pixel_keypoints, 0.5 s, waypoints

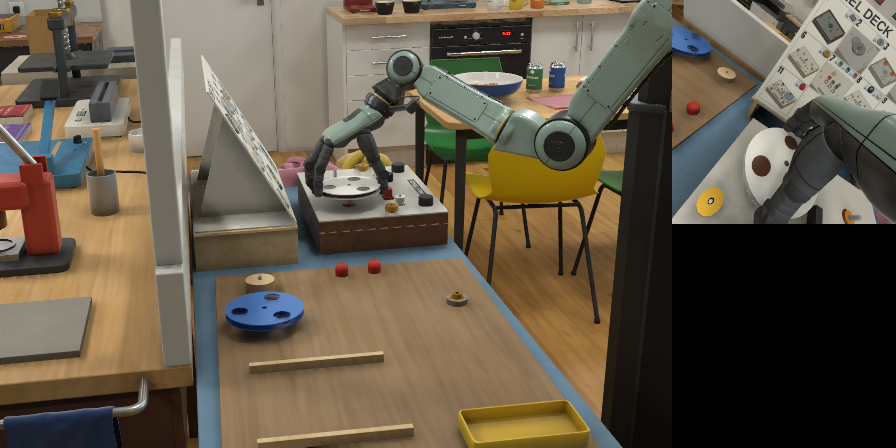R 19 -75 1798, -2 96 27, -98 4 -20, 115, tips 19 -21 143, 27 112 151, 5 114 150, -16 111 146. Base. Camera 656, -2 -94 -34

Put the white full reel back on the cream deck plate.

R509369503536456502479457504t497511502i499483501m501490500r501495499 B500500500
